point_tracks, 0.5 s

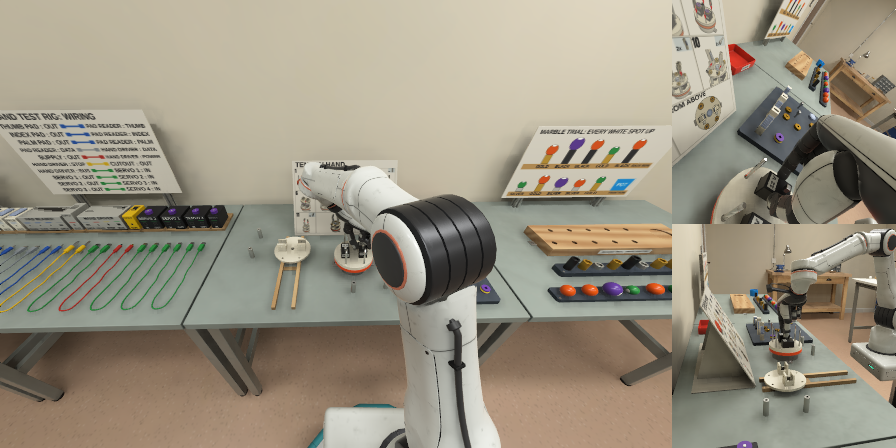R 91 70 782, 3 79 62, 100 -3 -1, 11, tips 21 44 176, 22 88 178, 9 64 90, -14 61 80, -31 60 72. Base. Camera 620, 0 -78 -62
0: (363.4, 215.1, 0.708)
1: (357.4, 243.8, 0.782)
2: (366.4, 243.5, 0.782)
3: (0.021, 0.044, 0.176)
4: (0.022, 0.088, 0.178)
5: (0.009, 0.064, 0.090)
6: (-0.014, 0.061, 0.080)
7: (-0.031, 0.060, 0.072)
base: (0.000, 0.000, 0.000)

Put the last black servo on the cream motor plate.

0: (363.4, 216.6, 0.713)
1: (358.9, 245.0, 0.787)
2: (364.7, 244.8, 0.787)
3: (0.022, 0.060, 0.172)
4: (0.024, 0.070, 0.173)
6: (-0.015, 0.061, 0.079)
